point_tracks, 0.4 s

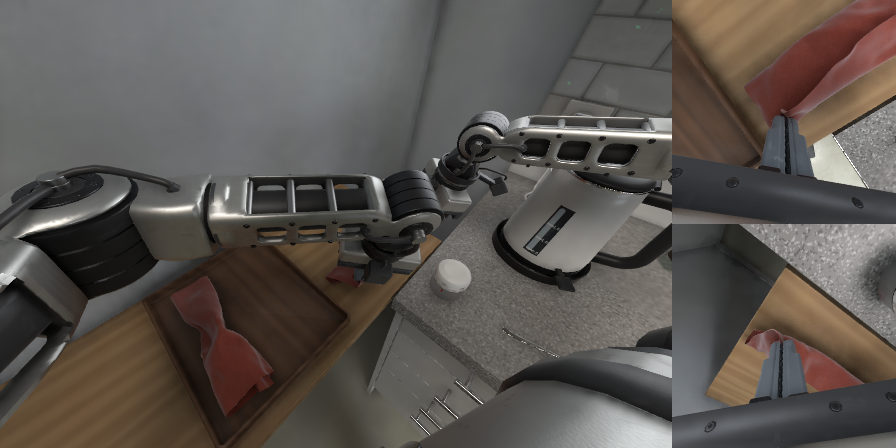R 184 -12 545, -20 58 79, 5 81 -58, 1. L 46 89 446, -15 52 84, 99 14 9, 2. Base. Head -22 45. Camera 444, 0 -71 -71
0: (449.8, 177.8, 0.450)
1: (417.9, 213.5, 0.552)
2: (420.3, 221.4, 0.539)
10: (381.5, 242.0, 0.346)
11: (366.7, 273.2, 0.447)
12: (354.8, 271.7, 0.445)
base: (0.000, 0.000, 0.000)
head: (-0.384, 0.785)

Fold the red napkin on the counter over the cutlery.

0: (449.7, 176.4, 0.453)
1: (417.3, 213.8, 0.551)
2: (421.5, 220.9, 0.540)
10: (378.0, 243.5, 0.345)
11: (366.4, 275.7, 0.445)
12: (354.1, 271.7, 0.447)
head: (-0.383, 0.785)
